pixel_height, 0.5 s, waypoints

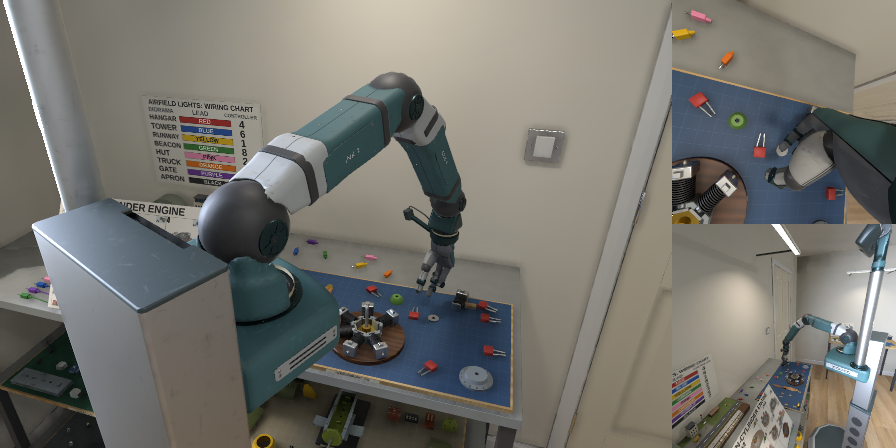R 211 699 986, -45 80 -39, 61 59 53, 19, tips 15 23 125, 15 71 126, 7 43 74. Base. Camera 794, 0 47 89, 100 1 0

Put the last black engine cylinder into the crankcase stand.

R440283095499403500499t500500500i500499499m500500499 B500500500
